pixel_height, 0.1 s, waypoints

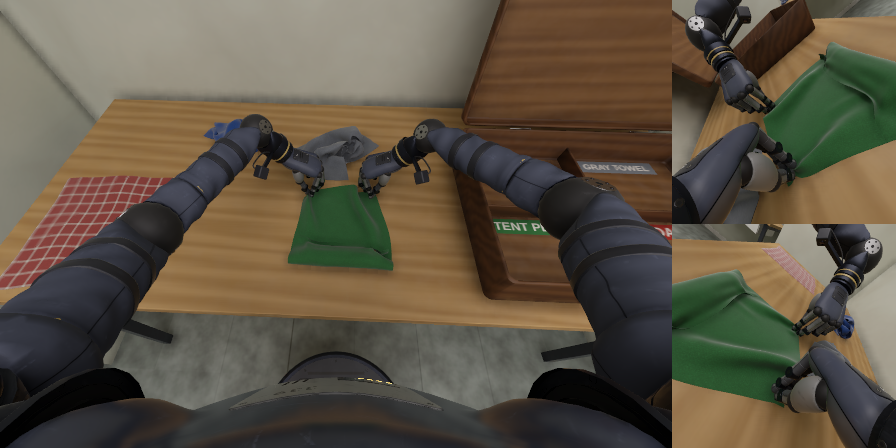R 99 606 484, -2 100 0, -100 -2 8, 0, tips 14 42 125, 24 47 125, 6 49 125, -10 40 63, -21 39 57. L -70 605 490, 2 100 0, -100 2 1, 0, tips 14 -37 126, 24 -47 125, 7 -50 127, -10 -40 63, -21 -39 57. Base. Head 0 58. Camera 621, 0 85 53, 100 0 0

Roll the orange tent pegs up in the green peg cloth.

R370191016500500500501t501510497i498496498m500496498r500500496l500500497 L310190017500499499500t502485495i499504499m499508496r500500497l501500498 B500500499 E495500
